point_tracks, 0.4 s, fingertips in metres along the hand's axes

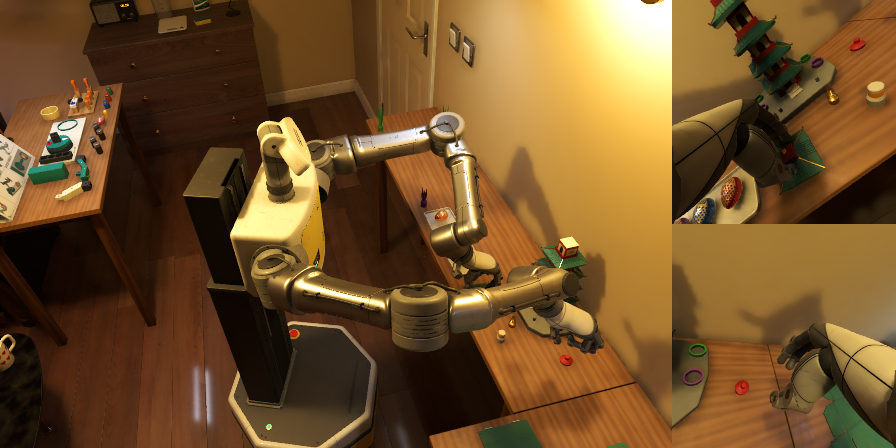R 559 280 1232, 17 71 69, 90 17 -40, 44, tips 14 21 134, 26 81 135, 7 81 135, -11 44 71. L 418 187 1498, 8 73 68, -99 14 -4, 35, tips 14 -25 134, 26 -76 135, 7 -77 135, -11 -43 72. Base. Camera 1995, -8 -73 -68
0: (578.3, 311.3, 1.150)
1: (556.4, 337.6, 1.245)
2: (585.5, 344.5, 1.219)
3 thumb: (0.014, 0.021, 0.134)
4 index: (0.026, 0.081, 0.135)
5 middle: (0.007, 0.081, 0.135)
6 ring: (-0.011, 0.044, 0.071)
10: (484.8, 259.6, 1.417)
11: (470.4, 289.3, 1.497)
12: (489.2, 286.6, 1.499)
13 thumb: (0.014, -0.025, 0.134)
14 index: (0.026, -0.076, 0.135)
15 middle: (0.007, -0.077, 0.135)
16 ring: (-0.011, -0.043, 0.072)
base: (0.000, 0.000, 0.000)

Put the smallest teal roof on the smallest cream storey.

0: (578.3, 311.3, 1.150)
1: (556.4, 337.7, 1.245)
2: (585.5, 344.6, 1.219)
3 thumb: (0.014, 0.020, 0.134)
10: (484.8, 259.5, 1.417)
11: (472.9, 288.9, 1.497)
12: (486.8, 286.9, 1.499)
13 thumb: (0.015, -0.030, 0.134)
14 index: (0.026, -0.068, 0.135)
15 middle: (0.007, -0.069, 0.135)
